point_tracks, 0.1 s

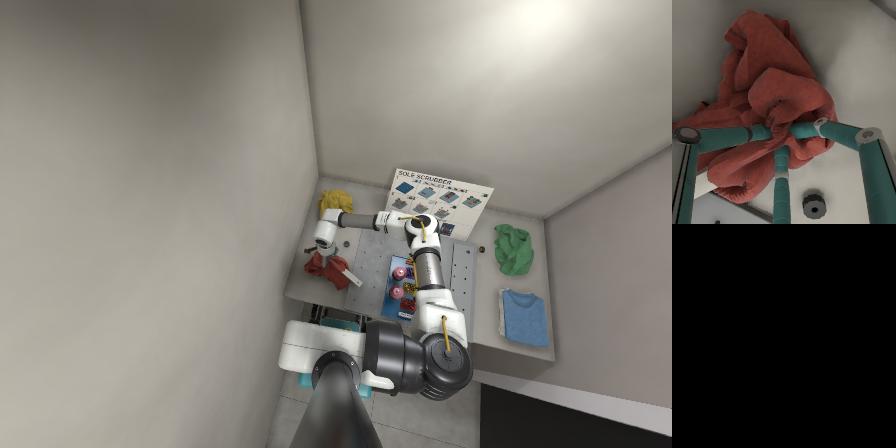R -39 158 1265, 1 41 91, 20 -89 40, 8, tips 0 -17 197, 11 3 195, -2 -2 199. Base. Camera 2032, -1 -40 -92
0: (325.5, 248.1, 1.155)
1: (326.1, 259.2, 1.259)
2: (327.3, 253.6, 1.270)
3: (0.000, -0.017, 0.197)
4: (0.011, 0.003, 0.195)
5: (-0.002, -0.002, 0.199)
base: (0.000, 0.000, 0.000)

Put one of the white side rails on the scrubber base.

0: (324.3, 247.2, 1.155)
1: (323.6, 262.9, 1.250)
2: (327.0, 248.1, 1.279)
3: (0.000, 0.018, 0.182)
4: (-0.024, -0.014, 0.176)
5: (0.047, -0.027, 0.164)
